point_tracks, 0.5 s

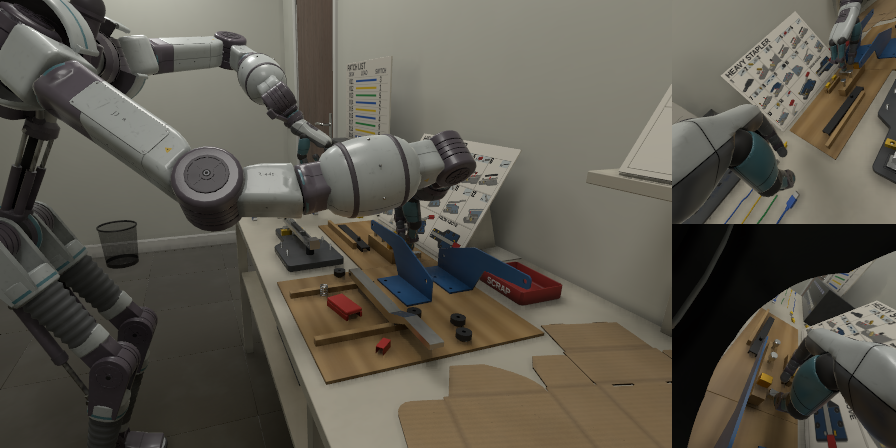R 166 35 996, -2 92 39, -21 -39 90, 10, tips 21 37 153, 23 79 155, 9 55 93. L -59 -152 1300, 0 95 30, -99 -3 11, 13, tips 21 -34 153, 23 -81 155, 9 -54 93. Camera 385, 0 -96 -30
0: (409.9, 189.4, 0.948)
1: (407.6, 240.3, 0.982)
2: (403.1, 235.0, 1.009)
3: (0.021, 0.037, 0.153)
4: (0.023, 0.079, 0.155)
5: (0.009, 0.055, 0.093)
10: (315.4, 134.1, 1.264)
11: (310.7, 173.5, 1.301)
12: (321.2, 173.8, 1.298)
13: (0.021, -0.034, 0.153)
14: (0.023, -0.081, 0.155)
15: (0.009, -0.054, 0.093)

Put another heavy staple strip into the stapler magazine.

0: (409.8, 190.6, 0.950)
1: (407.5, 241.4, 0.984)
2: (402.9, 236.0, 1.011)
3: (0.021, 0.037, 0.154)
4: (0.023, 0.080, 0.155)
10: (315.4, 134.1, 1.264)
11: (310.6, 173.5, 1.301)
12: (321.2, 173.8, 1.298)
